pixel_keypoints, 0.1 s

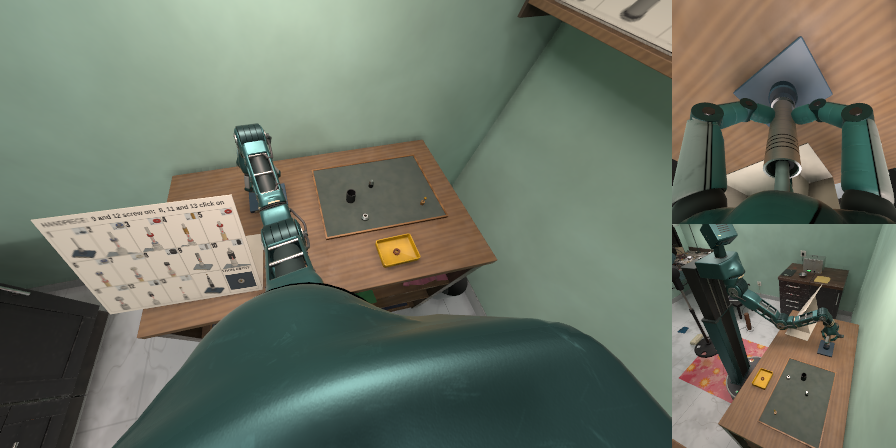R -251 -136 773, 0 52 86, 61 68 -41, 22, tips 0 -20 136, 16 9 136, -17 10 136. Base. Camera 1494, 0 -52 -86

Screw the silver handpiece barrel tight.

R416399500423433503430447497t500499500i501501500m499501500 B500500500
